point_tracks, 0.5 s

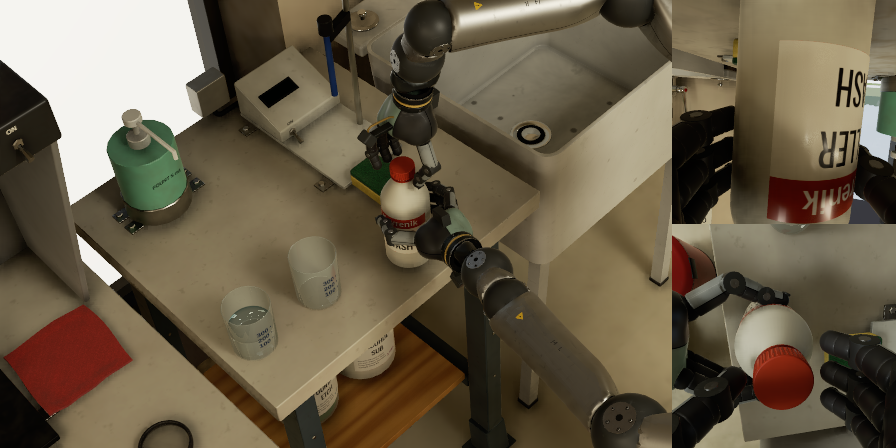R 105 -91 1764, -5 63 78, -69 -58 43, 51, tips 0 -36 145, 23 33 147, 0 33 147, -23 33 147. L 122 -25 1837, -43 -42 80, -87 42 -25, 71, tips 0 51 145, 23 -37 146, 0 -38 146, -23 -37 147. Camera 1465, -11 -66 -74
0: (409.0, 111.3, 1.671)
1: (417.9, 177.9, 1.748)
2: (385.6, 152.4, 1.779)
3: (0.000, -0.036, 0.145)
4: (0.023, 0.033, 0.147)
5: (0.000, 0.033, 0.147)
6: (-0.023, 0.033, 0.147)
10: (446.8, 239.4, 1.741)
11: (385.5, 219.6, 1.825)
12: (432.9, 196.4, 1.848)
13: (0.000, 0.051, 0.145)
14: (0.023, -0.037, 0.146)
15: (0.000, -0.038, 0.146)
16: (-0.023, -0.037, 0.147)

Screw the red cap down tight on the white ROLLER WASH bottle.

0: (412.9, 100.7, 1.653)
1: (420.4, 167.8, 1.732)
2: (387.3, 142.8, 1.760)
3: (0.000, -0.035, 0.145)
10: (446.8, 239.5, 1.741)
11: (384.2, 219.9, 1.825)
12: (433.9, 195.8, 1.849)
13: (0.000, 0.054, 0.145)
14: (0.023, -0.040, 0.147)
15: (0.000, -0.040, 0.146)
16: (-0.023, -0.039, 0.147)
